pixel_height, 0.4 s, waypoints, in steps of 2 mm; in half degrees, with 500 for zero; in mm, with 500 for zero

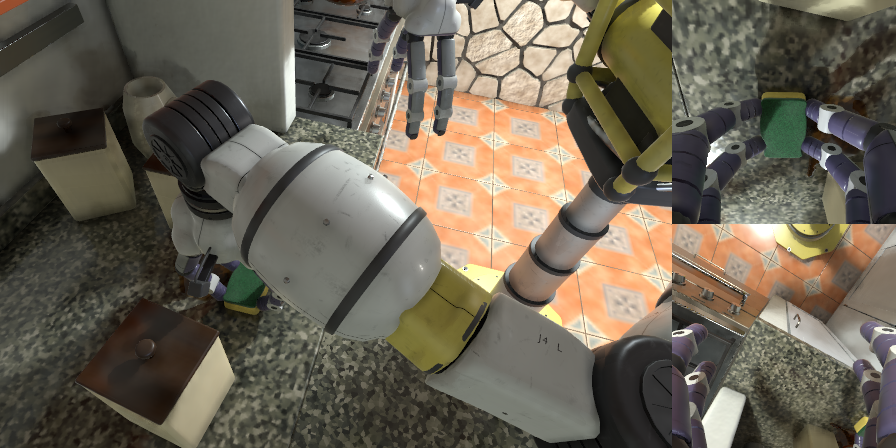R 174 469 747, 0 100 0, 27 0 -96, 202, tips 29 -117 235, 29 116 235, -29 116 235, -29 -116 235. L -116 606 358, 2 100 8, -98 0 22, 51, tips 29 37 235, 29 -39 235, -29 -38 235, -29 38 235. Camera 1538, 5 78 63, 100 -6 0

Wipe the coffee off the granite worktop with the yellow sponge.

R403091534 L233278466500500500486t500499500i500503499m500504500r500498500
